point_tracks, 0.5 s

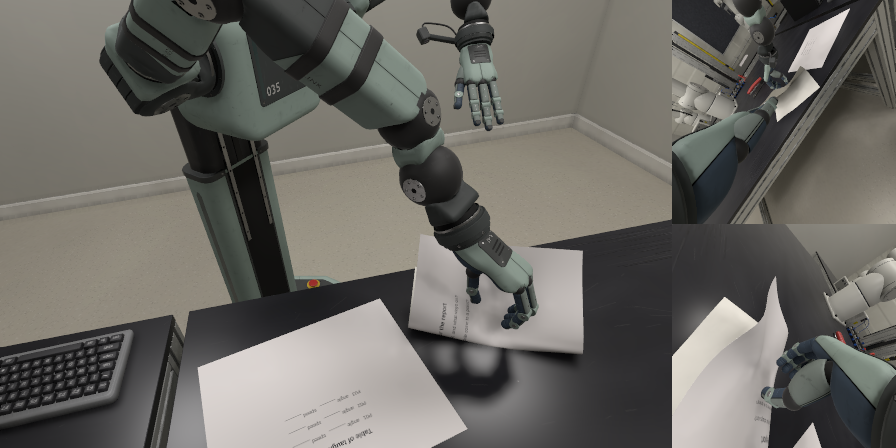R 208 105 506, 8 79 61, 82 29 -49, 33, tips 13 16 104, 17 62 105, 4 62 106, -10 61 103. L 244 -202 710, 9 80 60, -1 -60 80, 24, tips 47 -87 62, 22 -121 81, 4 -126 90, -15 -122 82. Camera 1258, -9 -79 -60
0: (511.4, 232.1, 0.433)
1: (473.2, 295.0, 0.519)
2: (514.3, 310.8, 0.493)
3: (0.013, 0.016, 0.104)
4: (0.017, 0.062, 0.105)
5: (0.004, 0.062, 0.106)
6: (-0.010, 0.061, 0.103)
10: (475.2, 44.0, 0.639)
11: (463.5, 109.5, 0.728)
12: (470.2, 118.3, 0.693)
13: (0.047, -0.087, 0.062)
14: (0.022, -0.121, 0.081)
15: (0.004, -0.126, 0.090)
16: (-0.015, -0.122, 0.082)

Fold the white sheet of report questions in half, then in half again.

0: (508.4, 233.3, 0.425)
1: (474.3, 304.3, 0.501)
2: (509.5, 306.5, 0.493)
3: (0.013, 0.022, 0.104)
4: (0.017, 0.056, 0.105)
5: (0.004, 0.056, 0.106)
6: (-0.010, 0.057, 0.103)
10: (475.1, 44.1, 0.638)
11: (463.4, 109.6, 0.727)
12: (470.2, 118.5, 0.692)
14: (0.023, -0.120, 0.082)
15: (0.004, -0.129, 0.086)
